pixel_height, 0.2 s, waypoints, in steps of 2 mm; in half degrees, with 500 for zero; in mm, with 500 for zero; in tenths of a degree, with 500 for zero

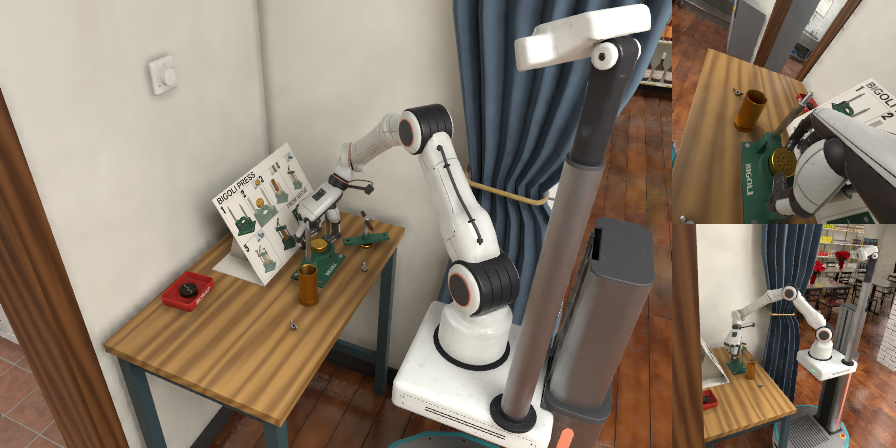R -52 958 1314, 1 100 -7, -88 -2 -48, 26, tips 23 35 156, 23 101 160, 9 64 89, -14 61 79, -31 60 72. Base. Camera 1889, 0 55 83, 100 0 0

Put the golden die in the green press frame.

R318246464500500500485t502519493i503480492m500500500r500500500l501500500 B500500500
